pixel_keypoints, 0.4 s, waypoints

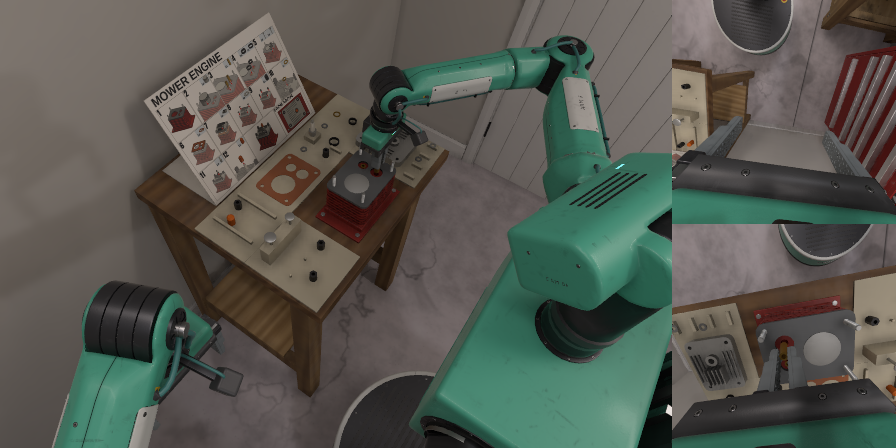R 99 -147 1094, -4 55 83, -57 67 -48, 11. L -200 209 622, -4 55 83, -57 67 -47, 110. Base. Camera 971, 4 -55 -83

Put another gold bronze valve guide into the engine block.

R548350501543402498539409503 L325689500312797500383676500 B500500500
